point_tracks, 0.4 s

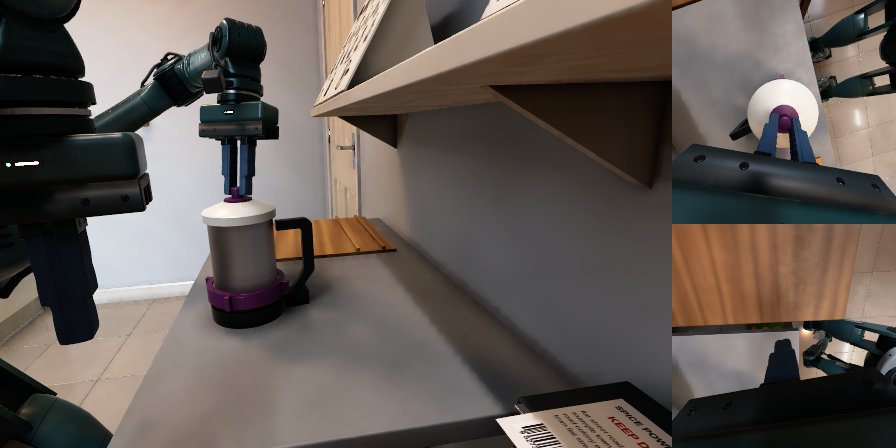R -174 65 258, 4 97 25, -94 12 -31, 0. L -148 -56 580, -3 100 8, -93 -6 37, 16. Base. Camera 286, -4 -97 -25
0: (33.8, 137.0, 0.228)
1: (93.0, 316.8, 0.261)
2: (58.7, 322.8, 0.255)
10: (238.3, 105.3, 0.570)
11: (227.3, 186.0, 0.587)
12: (247.5, 186.6, 0.574)
base: (0.000, 0.000, 0.000)

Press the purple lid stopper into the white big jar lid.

0: (33.0, 136.9, 0.228)
1: (94.3, 316.7, 0.261)
2: (56.0, 323.3, 0.254)
10: (238.0, 105.0, 0.570)
11: (222.4, 185.6, 0.590)
12: (252.5, 186.4, 0.570)
